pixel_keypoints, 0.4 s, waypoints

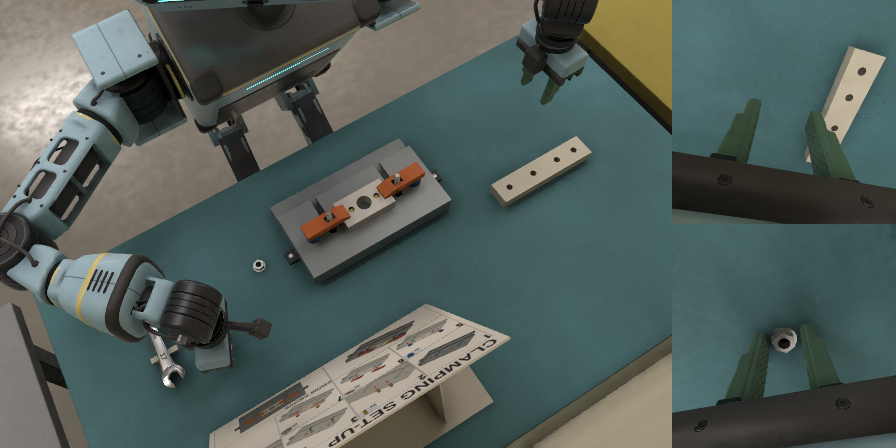R -187 212 1008, 6 44 90, 17 88 -44, 30. L 360 -244 1060, 7 44 90, 53 75 -40, 42. Base. Camera 1002, -6 -43 -90

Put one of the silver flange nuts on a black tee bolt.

R371653496389669492391696500
